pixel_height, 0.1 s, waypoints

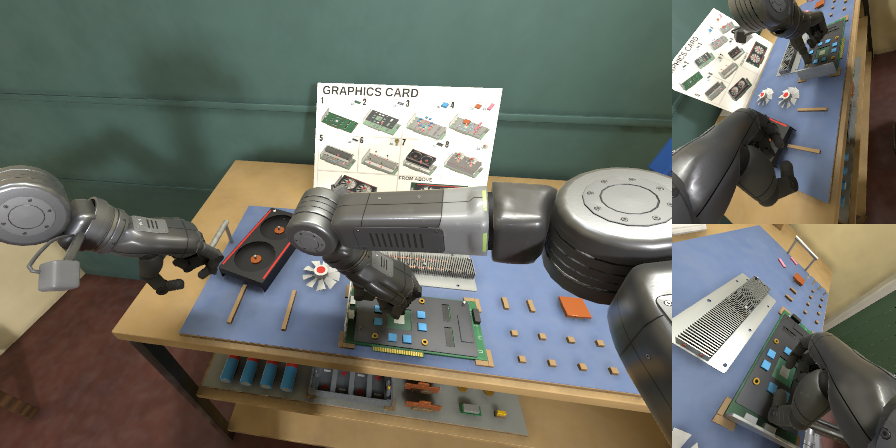R 76 471 307, 0 100 0, 99 0 -12, 18, tips 17 24 107, 17 70 108, 6 43 74, -10 41 65, -22 39 59. L -232 393 296, 1 100 0, -85 1 -53, 10, tips 17 -29 107, 18 -65 108, 7 -43 74, -10 -40 66, -22 -39 60. Base. Camera 515, -1 68 74, 100 2 0

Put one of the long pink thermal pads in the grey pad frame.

R440288052500468500507t500495500i499504500m500500500r500500500l501500499 L192282122500500500499t500500500i500500500m500500500r500500499l501500499 B500500500
